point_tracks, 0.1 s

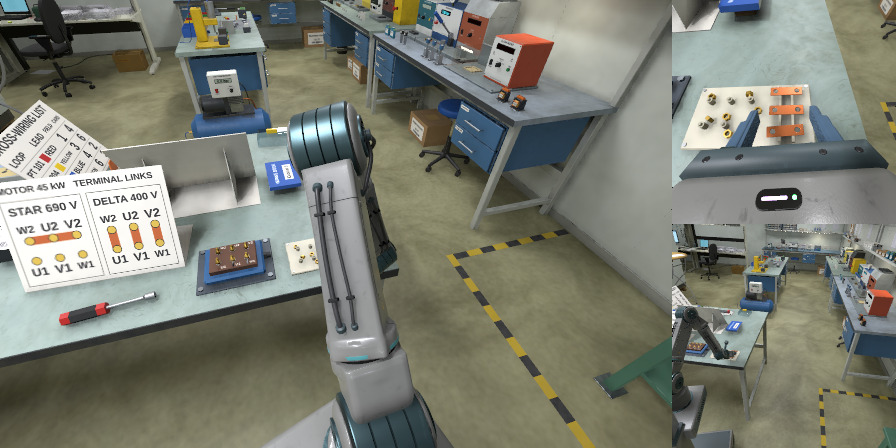R 38 56 917, -26 -7 96, 95 -22 24, 70. Base. Camera 722, 0 -73 -68
0: (361.4, 247.8, 0.802)
1: (333.4, 245.4, 0.907)
2: (361.6, 238.3, 0.928)
base: (0.000, 0.000, 0.000)

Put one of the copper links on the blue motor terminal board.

0: (361.5, 252.0, 0.815)
1: (333.6, 249.0, 0.919)
2: (361.2, 241.5, 0.941)
